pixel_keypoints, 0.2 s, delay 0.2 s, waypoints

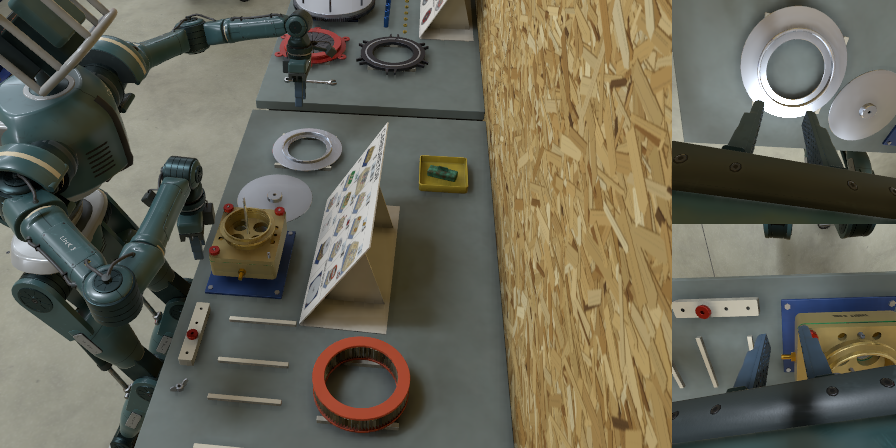R -297 50 1486, 2 73 69, -9 -68 72, 33. L -98 -348 1901, -1 84 55, -10 54 -83, 43. Base. Camera 2019, -1 -73 -68

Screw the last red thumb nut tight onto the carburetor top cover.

R353487491365560492361534492 L463249500462319500466305500 B500500501
